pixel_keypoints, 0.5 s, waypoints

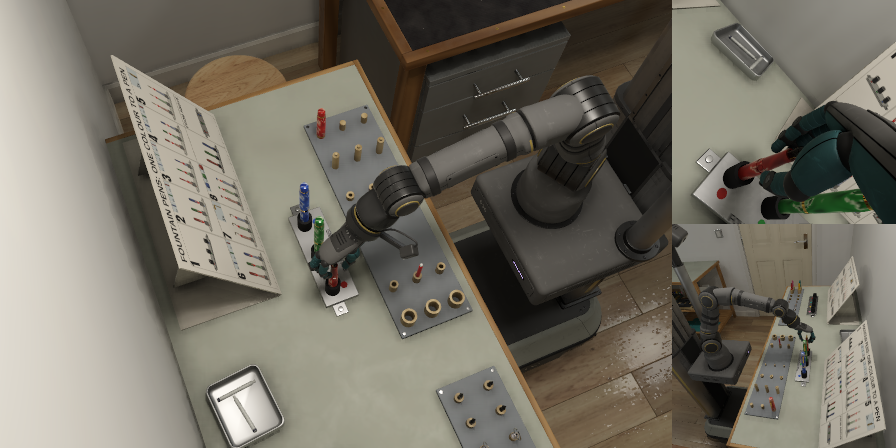R 1 76 1278, -1 43 90, -93 34 -17, 21, tips 12 22 104, 18 56 105, 3 57 105. Base. Camera 2148, 3 -43 -90

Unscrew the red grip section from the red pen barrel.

R500522498508576490488553505t500499500i500499500m500501500 B500500500
